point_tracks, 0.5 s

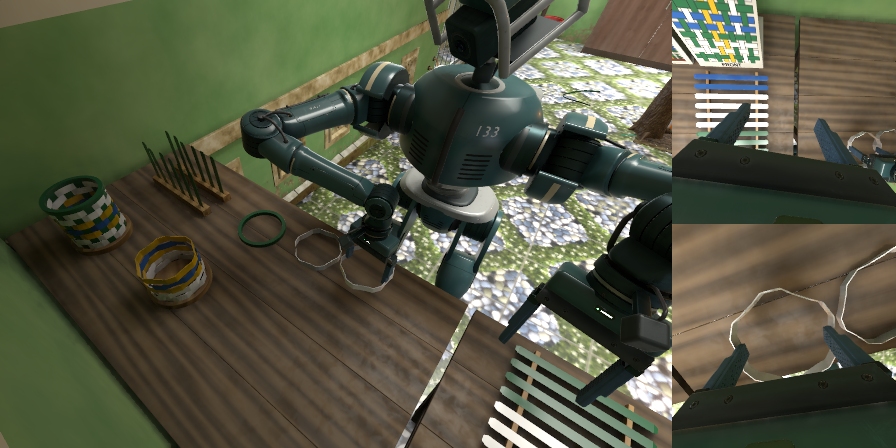R 78 105 809, -9 72 68, -74 -51 44, 104. L 265 175 406, -31 81 50, -66 -56 50, 90. Base. Camera 732, 2 -68 -74
0: (373.9, 230.8, 0.727)
1: (385.8, 278.8, 0.781)
2: (347.3, 251.1, 0.836)
10: (614.5, 295.2, 0.346)
11: (504.2, 329.9, 0.433)
12: (590.0, 397.1, 0.379)
base: (0.000, 0.000, 0.000)

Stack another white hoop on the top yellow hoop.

0: (323.3, 215.7, 0.685)
1: (338.4, 269.0, 0.736)
2: (303.3, 237.6, 0.798)
10: (614.1, 294.7, 0.347)
11: (503.9, 329.6, 0.434)
12: (589.7, 396.7, 0.379)
